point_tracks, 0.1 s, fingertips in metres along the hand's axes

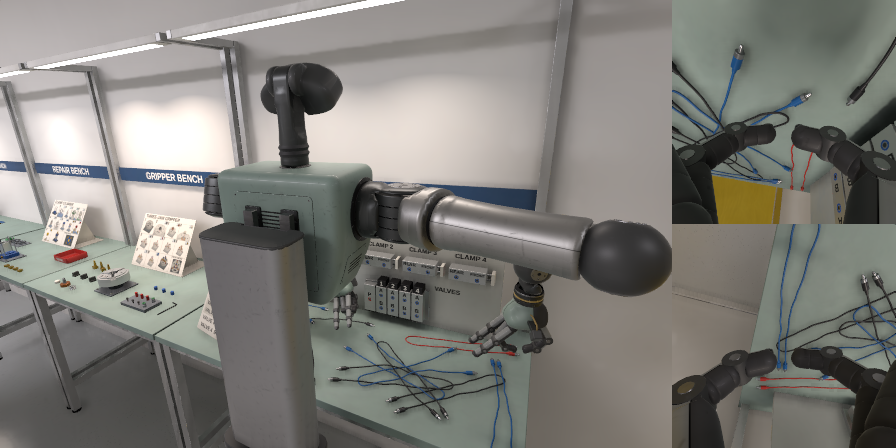R 435 304 866, 6 92 38, -99 1 15, 11, tips 0 -15 129, 23 102 130, 0 13 130, -23 102 130. L 62 317 1276, 35 93 10, 35 -23 91, 12, tips 0 15 129, 23 -103 129, 0 -14 130, -23 -102 129. Base. Camera 793, -5 -95 -31
0: (525.0, 308.8, 0.820)
1: (525.0, 351.0, 0.863)
2: (511.2, 350.4, 0.868)
3 thumb: (0.000, -0.015, 0.129)
4 index: (0.023, 0.102, 0.130)
5 middle: (0.000, 0.013, 0.130)
6 ring: (-0.023, 0.102, 0.130)
10: (340.8, 282.2, 1.264)
11: (354.0, 311.6, 1.290)
12: (351.2, 315.7, 1.261)
13 thumb: (0.000, 0.015, 0.129)
14 index: (0.023, -0.103, 0.129)
15 middle: (0.000, -0.014, 0.130)
16 ring: (-0.023, -0.102, 0.129)
base: (0.000, 0.000, 0.000)

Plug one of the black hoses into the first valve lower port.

0: (524.9, 308.8, 0.820)
1: (525.1, 351.1, 0.863)
2: (511.1, 350.4, 0.868)
3 thumb: (0.000, -0.015, 0.128)
4 index: (0.023, 0.104, 0.129)
6 ring: (-0.023, 0.104, 0.129)
10: (342.3, 280.5, 1.272)
11: (355.8, 308.8, 1.303)
12: (354.5, 312.9, 1.272)
15 middle: (0.000, -0.015, 0.130)
16 ring: (-0.023, -0.102, 0.130)
